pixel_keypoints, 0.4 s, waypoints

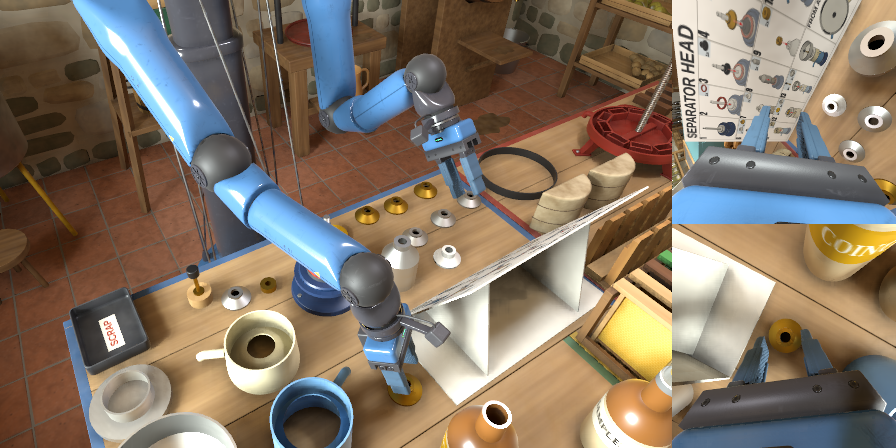R 114 246 786, 32 76 57, -33 65 -68, 47. L 248 -67 895, 39 91 16, -55 9 83, 39. Base. Camera 776, 1 -72 -69

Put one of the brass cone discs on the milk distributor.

R546666528567721508563741543 L607357500 B500500500
